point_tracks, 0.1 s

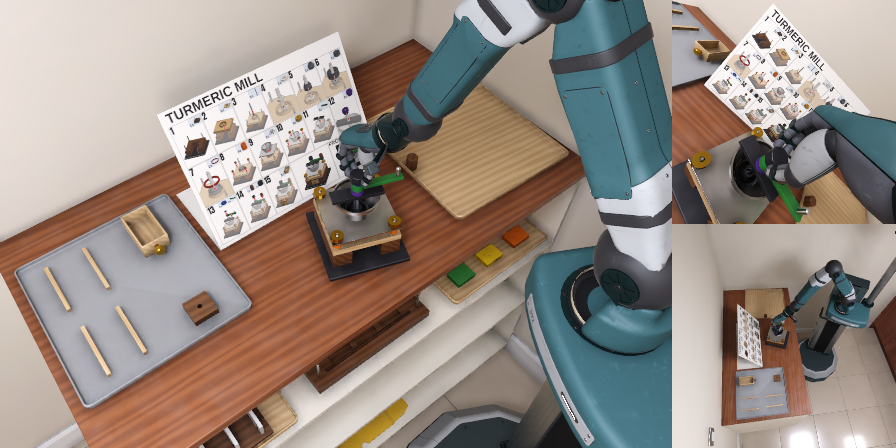R 41 -92 1143, 1 63 78, -64 -60 49, 23, tips 15 27 125, 24 65 125, 7 65 126. Base. Camera 1029, -1 -62 -78
0: (358.6, 124.5, 1.049)
1: (364.9, 179.6, 1.133)
2: (349.8, 166.8, 1.153)
3: (0.015, 0.027, 0.125)
4: (0.024, 0.065, 0.125)
5: (0.007, 0.065, 0.126)
base: (0.000, 0.000, 0.000)

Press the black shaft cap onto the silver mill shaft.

0: (358.9, 124.5, 1.050)
1: (365.8, 180.1, 1.132)
2: (349.5, 166.2, 1.154)
3: (0.015, 0.024, 0.125)
4: (0.024, 0.068, 0.125)
5: (0.007, 0.068, 0.126)
